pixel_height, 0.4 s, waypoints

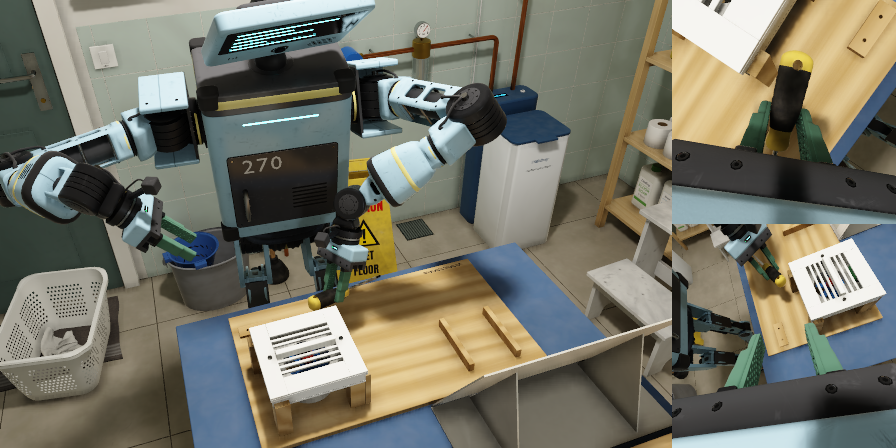R -304 682 889, 69 71 13, 18 0 -98, 46. L -35 890 972, -22 90 -38, -64 16 75, 30. Base. Camera 988, -2 59 81, 100 3 0

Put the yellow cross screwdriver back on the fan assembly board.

R187244306500500500500 L344307044506493492470 B500500500
